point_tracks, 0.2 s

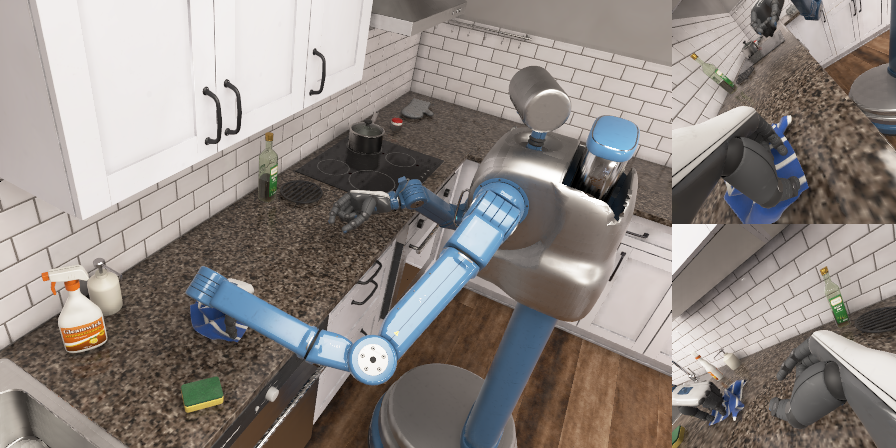R 13 -1 1690, -63 68 -37, -76 -44 49, 18, tips 21 39 177, 29 93 178, 2 62 106, -14 57 94, -31 55 85. L -283 294 1475, -11 81 57, -30 52 -80, 27, tips 22 -33 176, 22 -100 178, 9 -62 106, -14 -57 94, -31 -56 85. Camera 2037, 11 -82 -56
0: (361.0, 198.8, 1.734)
1: (343.3, 225.3, 1.680)
2: (334.7, 220.3, 1.699)
3: (0.021, 0.039, 0.177)
4: (0.029, 0.093, 0.178)
5: (0.002, 0.062, 0.106)
6: (-0.014, 0.057, 0.094)
7: (-0.031, 0.055, 0.085)
10: (237.6, 293.6, 1.406)
11: (234.1, 329.4, 1.456)
12: (241.4, 318.4, 1.493)
13: (0.022, -0.033, 0.176)
14: (0.022, -0.100, 0.178)
15: (0.009, -0.062, 0.106)
16: (-0.014, -0.057, 0.094)
17: (-0.031, -0.056, 0.085)

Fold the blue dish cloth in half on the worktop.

0: (361.0, 198.8, 1.734)
1: (343.3, 225.3, 1.680)
2: (334.6, 220.2, 1.699)
3: (0.022, 0.038, 0.177)
4: (0.028, 0.094, 0.178)
5: (0.001, 0.062, 0.106)
6: (-0.014, 0.057, 0.093)
7: (-0.030, 0.055, 0.084)
10: (237.5, 294.7, 1.407)
11: (234.9, 329.1, 1.462)
12: (240.7, 320.2, 1.491)
13: (0.022, -0.043, 0.175)
14: (0.023, -0.090, 0.176)
15: (0.009, -0.062, 0.104)
16: (-0.014, -0.057, 0.092)
17: (-0.030, -0.056, 0.083)
